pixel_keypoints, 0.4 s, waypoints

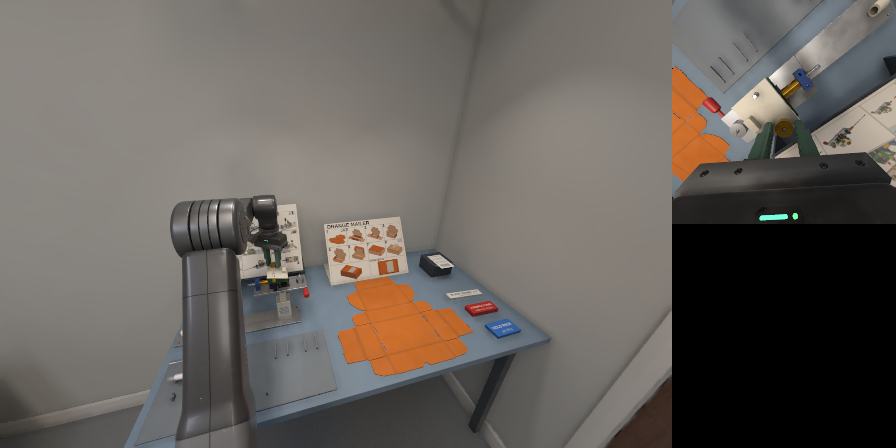R -234 147 838, 0 92 39, -94 -13 30, 31. Camera 707, 0 -92 -40

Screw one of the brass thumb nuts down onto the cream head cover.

R433514498439558505434556494
